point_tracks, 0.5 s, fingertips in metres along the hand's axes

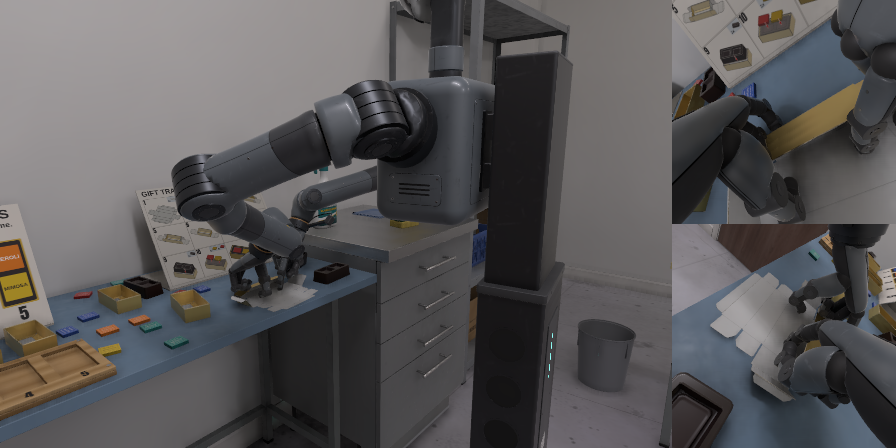R -124 153 1277, 7 96 27, -60 26 -76, 0, tips 35 77 94, 30 110 120, 6 41 64, -13 37 60. L -219 189 1171, 7 98 17, 87 2 -49, 29, tips 17 -15 108, 27 -77 109, 6 -44 75, -13 -40 67. Base. Camera 1229, -2 -98 -21
0: (287.3, 236.6, 1.244)
1: (293.6, 275.7, 1.284)
2: (288.9, 278.1, 1.269)
3 thumb: (0.035, 0.077, 0.094)
4 index: (0.030, 0.110, 0.120)
5 middle: (0.006, 0.041, 0.064)
6 ring: (-0.013, 0.037, 0.060)
10: (246.4, 250.6, 1.151)
11: (258.4, 296.4, 1.159)
12: (243.8, 294.5, 1.183)
13 thumb: (0.017, -0.015, 0.108)
14 index: (0.027, -0.077, 0.109)
15 middle: (0.006, -0.044, 0.075)
16 ring: (-0.013, -0.040, 0.067)
base: (0.000, 0.000, 0.000)

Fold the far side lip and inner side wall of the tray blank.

0: (287.1, 238.7, 1.243)
1: (294.1, 277.3, 1.285)
2: (289.4, 279.9, 1.270)
3 thumb: (0.035, 0.078, 0.095)
4 index: (0.029, 0.109, 0.121)
6 ring: (-0.013, 0.037, 0.059)
10: (250.2, 248.1, 1.141)
11: (262.6, 294.2, 1.149)
12: (247.5, 292.6, 1.172)
13 thumb: (0.017, -0.016, 0.108)
14 index: (0.026, -0.077, 0.109)
